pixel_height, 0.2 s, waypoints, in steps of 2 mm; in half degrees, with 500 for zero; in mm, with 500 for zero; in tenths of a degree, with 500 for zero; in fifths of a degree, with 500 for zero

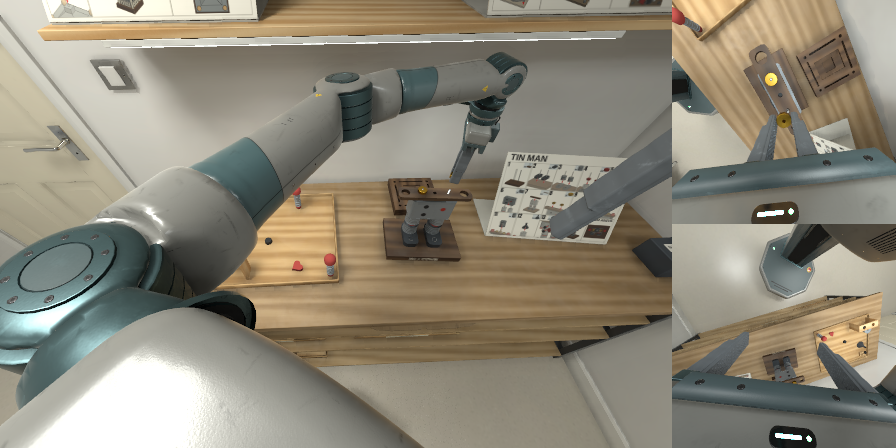R 295 222 144, -18 98 9, -92 -20 35, 128. L 333 488 569, 0 100 0, 35 0 94, 27. Base. Head 36 51. Camera 1582, 0 78 63, 100 0 0

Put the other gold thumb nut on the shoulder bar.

R631249680500500500500 L457173546501501500491 B500500500 E497499
